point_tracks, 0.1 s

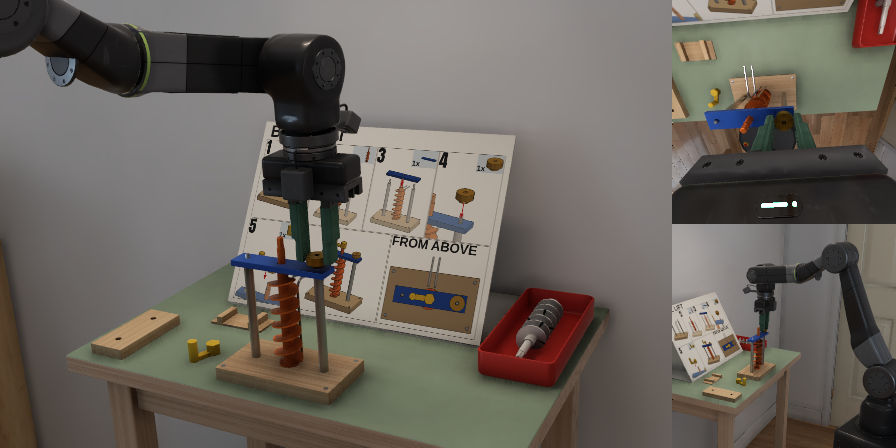R -24 34 1051, 6 95 31, 89 10 -45, 27. Camera 531, -5 -95 -31
0: (309.3, 155.0, 1.014)
1: (299.1, 248.8, 1.061)
2: (332.6, 253.0, 1.040)

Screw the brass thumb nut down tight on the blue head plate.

0: (308.9, 153.9, 1.013)
1: (294.6, 247.3, 1.063)
2: (336.2, 252.5, 1.037)
